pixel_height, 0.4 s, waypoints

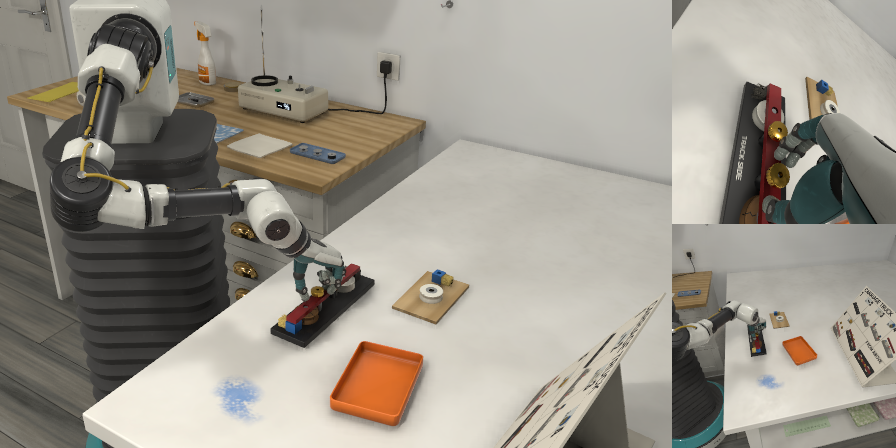R -32 763 1153, 0 100 -1, 81 1 58, 39, tips 15 20 124, 24 74 125, 7 73 125, -10 40 66, -21 39 59. Base. Camera 825, 0 47 88, 100 -1 0

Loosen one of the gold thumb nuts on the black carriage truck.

R316288064501565499501t500500500i500501500m500500500r500500500l500500500 B500500500
